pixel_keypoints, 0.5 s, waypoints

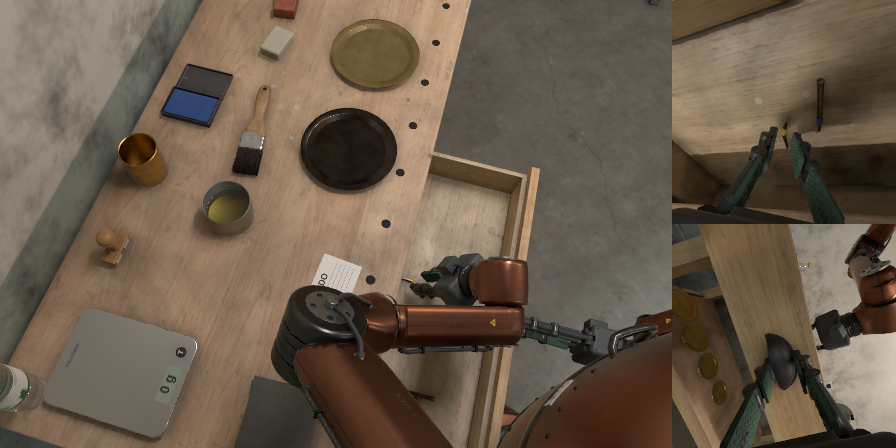R 372 205 1084, -96 -26 10, 2 -41 -91, 32. L 184 123 1120, -33 12 94, -68 66 -32, 25. Camera 1113, 2 -41 -91

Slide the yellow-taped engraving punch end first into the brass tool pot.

R743676499682652486686649512 L610586523575597521588575520
